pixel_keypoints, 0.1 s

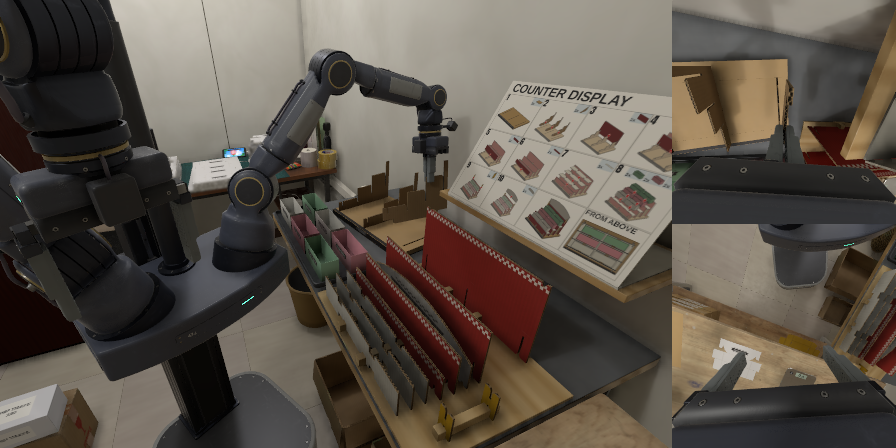R -207 53 355, 4 88 48, 67 -37 64, 110. L 279 -138 1020, 7 95 29, 39 24 -89, 3. Base. Camera 585, -4 -88 -47

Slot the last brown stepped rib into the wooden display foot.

R258409500 L593390530596449535593448527 B500500500
